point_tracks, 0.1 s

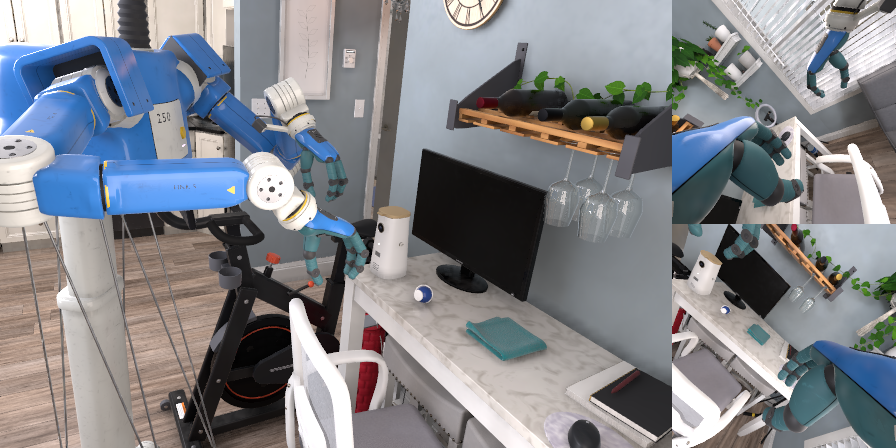R -4 86 854, 6 91 40, 90 -22 38, 44, tips 15 18 124, 21 76 125, 4 77 125. L -32 -65 1055, 0 95 30, -83 -16 54, 33, tips 15 -23 124, 21 -70 125, 4 -71 125. Base. Camera 1654, 6 -94 -35
0: (328.4, 208.3, 0.806)
1: (316.1, 277.3, 0.842)
2: (349.2, 267.8, 0.866)
3: (0.015, 0.018, 0.124)
4: (0.021, 0.076, 0.125)
5: (0.004, 0.077, 0.125)
10: (319.4, 136.2, 1.019)
11: (310.3, 191.2, 1.069)
12: (330.3, 194.4, 1.041)
13: (0.015, -0.023, 0.124)
14: (0.021, -0.070, 0.125)
15: (0.004, -0.071, 0.125)
base: (0.000, 0.000, 0.000)

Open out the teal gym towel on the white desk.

0: (326.4, 208.2, 0.804)
1: (314.3, 277.4, 0.840)
2: (347.6, 267.7, 0.864)
3: (0.015, 0.017, 0.124)
10: (317.7, 135.8, 1.016)
11: (308.9, 190.9, 1.066)
12: (328.7, 194.0, 1.038)
base: (0.007, 0.006, -0.001)
